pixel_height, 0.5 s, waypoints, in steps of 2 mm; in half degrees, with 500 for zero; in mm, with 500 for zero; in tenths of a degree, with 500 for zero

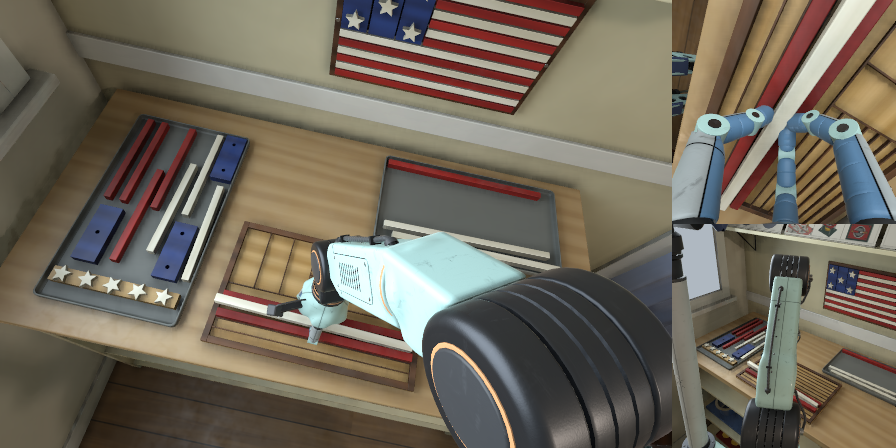R 41 760 185, -8 99 -8, 21 9 97, 10, tips 0 -20 146, 7 7 143, -6 7 143. Base. Camera 1647, 9 88 46, 99 -10 0

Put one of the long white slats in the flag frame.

R316318442501499501490t500511495i496495497m504494497 B500500500
